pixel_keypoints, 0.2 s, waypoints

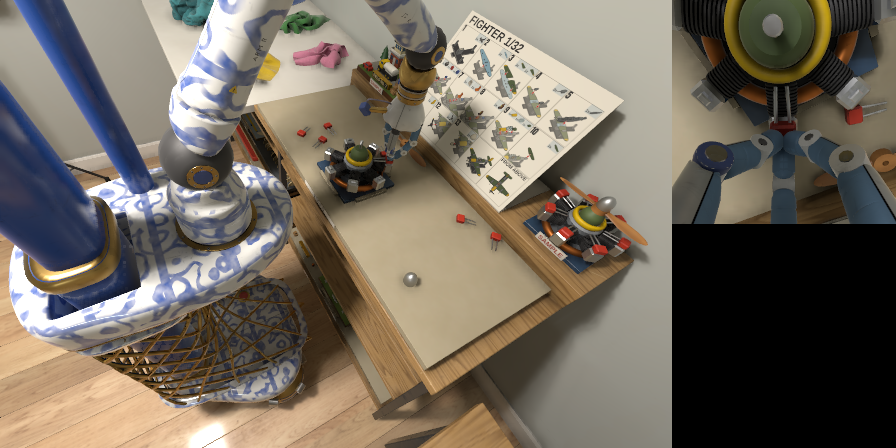R 141 -175 789, -10 60 80, 49 -67 56, 1, tips 0 -9 147, 6 4 147, -7 4 148. Base. Camera 1451, 10 -60 -80

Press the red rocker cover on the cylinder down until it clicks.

R566333508552398510554394504t500505498i496497497m505498497 B500500500
